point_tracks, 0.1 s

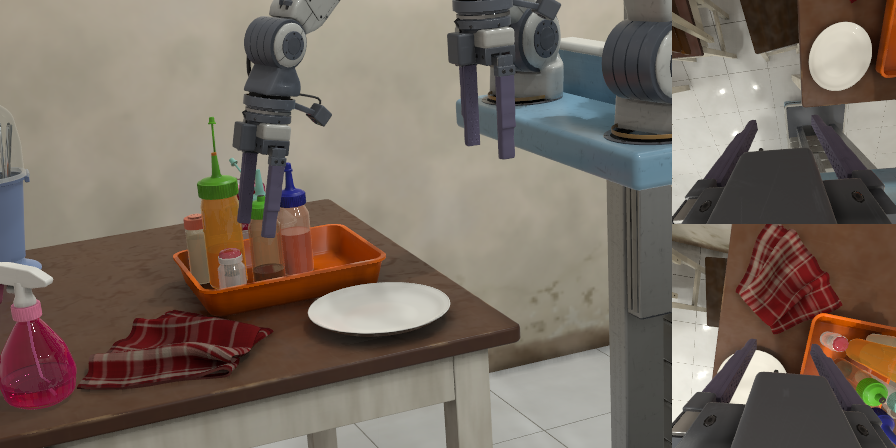R -109 -4 1534, -12 98 18, -43 -21 88, 80. L 184 -99 1348, 8 96 28, -33 -24 91, 80. Camera 1316, -8 -96 -28
0: (264.7, 133.6, 1.512)
1: (269.2, 228.4, 1.490)
2: (242.3, 212.9, 1.578)
10: (483.2, 40.9, 1.315)
11: (469.5, 134.1, 1.394)
12: (507.2, 148.2, 1.302)

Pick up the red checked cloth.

0: (230.8, 174.2, 1.496)
1: (232.2, 270.5, 1.472)
2: (205.9, 252.6, 1.559)
10: (486.1, 38.9, 1.309)
11: (472.4, 132.6, 1.388)
12: (510.5, 146.4, 1.296)
